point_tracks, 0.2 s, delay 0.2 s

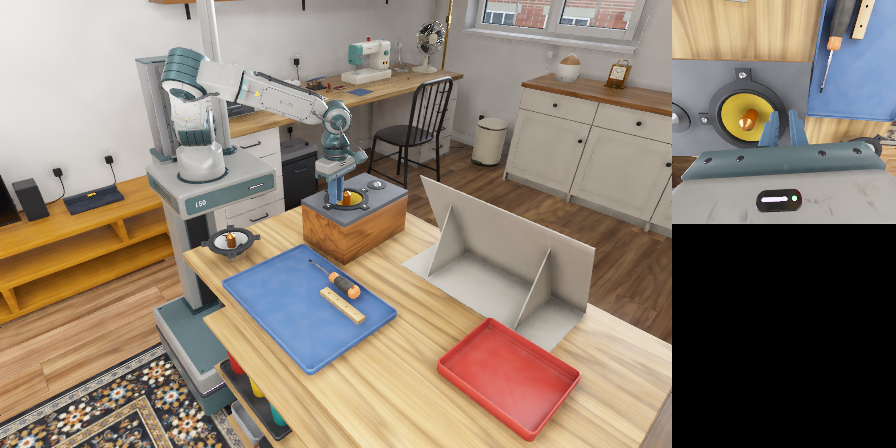R 0 -72 1139, 1 85 53, -64 41 -65, 14. Base. Camera 718, 0 -85 -53
0: (334.7, 155.7, 1.076)
1: (339.0, 194.4, 1.150)
2: (331.0, 199.0, 1.128)
base: (0.000, 0.000, 0.000)

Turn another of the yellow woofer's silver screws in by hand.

0: (326.2, 159.2, 1.082)
1: (330.8, 197.4, 1.156)
2: (322.7, 202.0, 1.134)
